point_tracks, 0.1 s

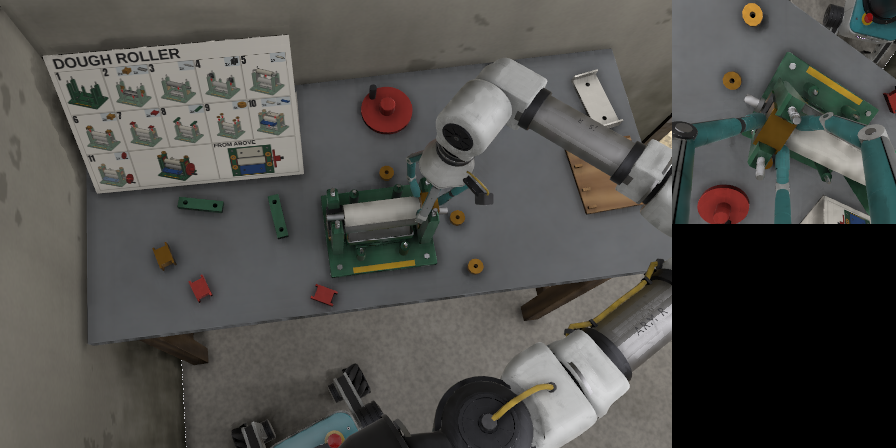R 158 -39 1108, -9 35 93, -99 10 -13, 32, tips 0 -28 201, 17 9 200, -18 9 199. Base. Camera 1179, 0 -31 -95
0: (440.2, 172.7, 0.996)
1: (437.7, 199.8, 1.112)
2: (409.5, 202.7, 1.105)
3: (0.000, -0.028, 0.201)
4: (0.017, 0.009, 0.200)
5: (-0.018, 0.009, 0.199)
base: (0.000, 0.000, 0.000)

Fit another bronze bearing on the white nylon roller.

0: (440.5, 172.9, 0.996)
1: (434.1, 200.5, 1.111)
2: (413.7, 202.6, 1.106)
3: (0.000, -0.024, 0.198)
4: (0.021, 0.005, 0.198)
5: (-0.020, 0.003, 0.198)
